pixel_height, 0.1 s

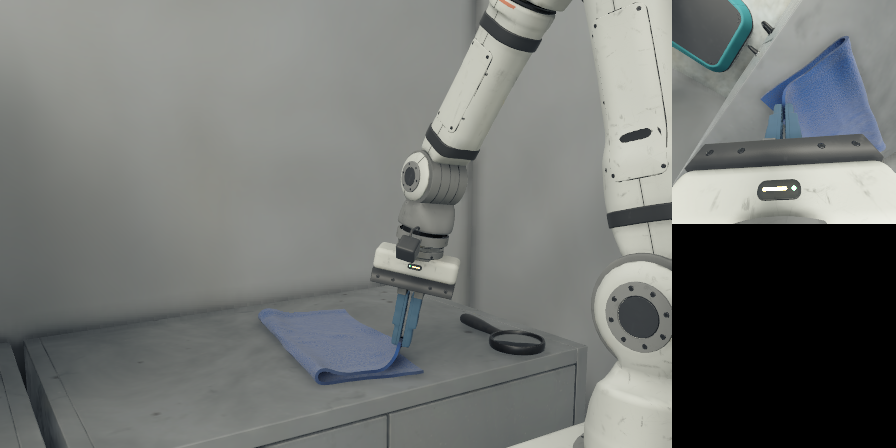R 90 286 908, -17 98 8, -96 -19 23, 4. Camera 337, 0 14 99, 100 1 0

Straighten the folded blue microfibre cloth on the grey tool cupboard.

R410346037500499501501
